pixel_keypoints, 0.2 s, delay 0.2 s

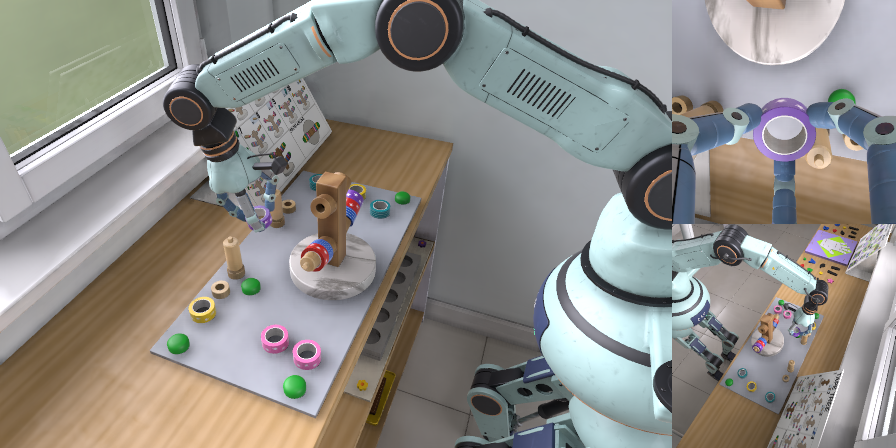R -143 -16 914, 27 68 68, -69 63 -36, 38, tips 0 -26 145, 23 14 145, -24 14 145. Base. Camera 708, -1 -78 -63

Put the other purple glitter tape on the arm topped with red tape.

R385404409433446427419477441t500529485i463479473m536478474 B500500500
